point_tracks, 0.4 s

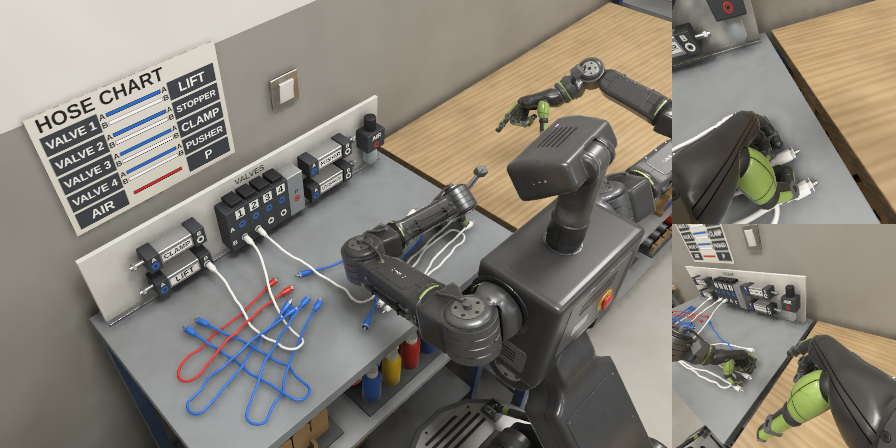R 477 -230 1562, -34 93 13, -84 -36 41, 72, tips 15 -12 123, 15 105 124, 6 44 74, -10 40 66, -21 39 59. L 321 -10 1636, 46 50 74, 64 38 -66, 14, tips 17 -26 106, 17 -67 107, 7 -44 74, -10 -40 66, -21 -39 60. Base. Camera 1147, -4 -71 -70
0: (537.4, 89.0, 1.547)
1: (537.2, 139.0, 1.543)
2: (502.8, 128.5, 1.581)
3: (0.015, -0.012, 0.123)
4: (0.015, 0.105, 0.124)
5: (0.006, 0.044, 0.074)
6: (-0.010, 0.040, 0.066)
7: (-0.021, 0.039, 0.059)
10: (439.1, 195.9, 1.547)
11: (458.9, 221.8, 1.624)
12: (449.1, 217.0, 1.647)
13: (0.017, -0.026, 0.106)
14: (0.017, -0.067, 0.107)
15: (0.007, -0.044, 0.074)
16: (-0.010, -0.040, 0.066)
17: (-0.021, -0.039, 0.060)
base: (0.000, 0.000, 0.000)

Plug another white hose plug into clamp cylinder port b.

0: (537.3, 89.0, 1.547)
1: (537.1, 139.0, 1.543)
2: (502.8, 128.5, 1.581)
4: (0.016, 0.106, 0.124)
5: (0.007, 0.043, 0.074)
6: (-0.010, 0.040, 0.067)
7: (-0.021, 0.039, 0.060)
10: (439.1, 196.5, 1.549)
11: (457.8, 221.9, 1.628)
12: (449.9, 218.1, 1.646)
13: (0.017, -0.031, 0.106)
14: (0.017, -0.061, 0.108)
15: (0.007, -0.044, 0.075)
